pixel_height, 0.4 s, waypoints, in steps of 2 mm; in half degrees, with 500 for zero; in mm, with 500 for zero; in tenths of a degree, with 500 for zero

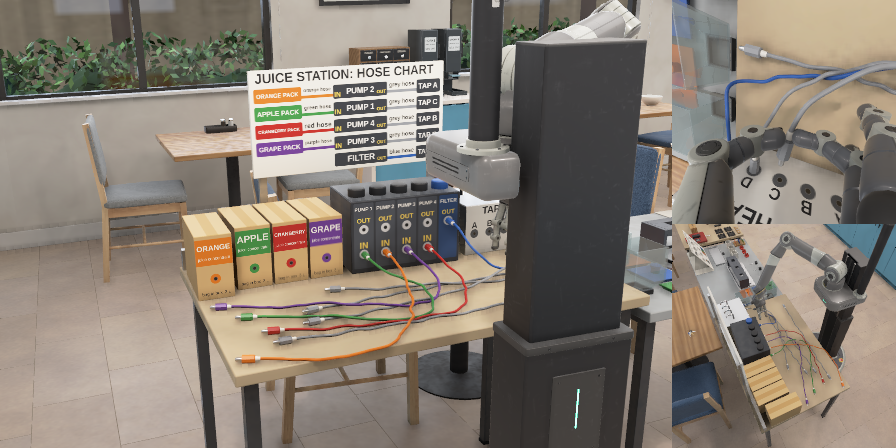R 521 620 1950, 25 96 12, -85 28 -45, 7, tips 0 -10 158, 30 97 176, 0 20 161, -30 95 176. Base. Camera 1508, -1 29 96, 100 2 0

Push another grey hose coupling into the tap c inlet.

R519235433501490498493t500516489i500500500m500473483r500500499 B500500500
